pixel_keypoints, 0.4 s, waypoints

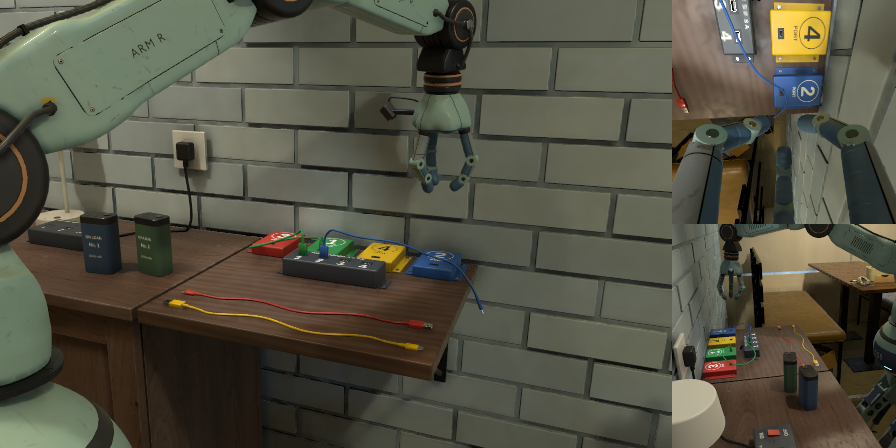R 174 -72 981, 3 93 36, 78 -24 57, 35, tips 0 -25 147, 22 12 147, -22 13 147. Base. Camera 1159, 1 -97 -26

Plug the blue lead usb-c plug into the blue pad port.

R622386498610493506629484495t500504499i495497499m504498499
